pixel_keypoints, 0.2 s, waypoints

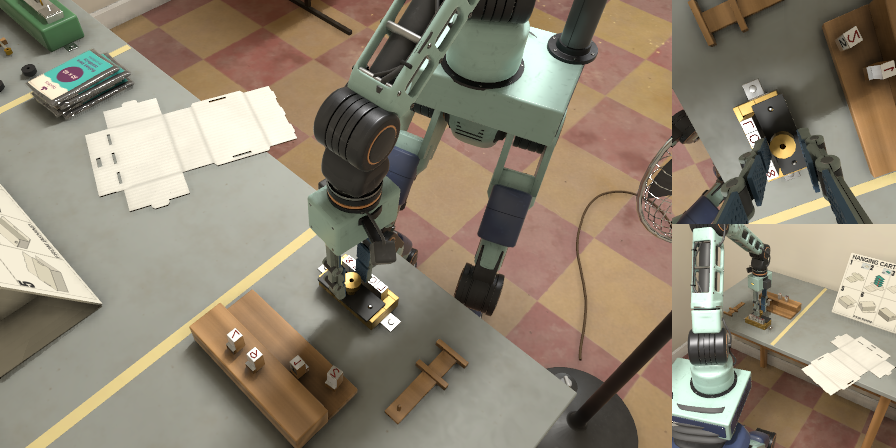R 21 73 809, 0 60 80, -79 49 -37, 34. Base. Camera 1557, 0 -61 -79

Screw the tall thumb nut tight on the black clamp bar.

R515499500522554506505598494 B500500500
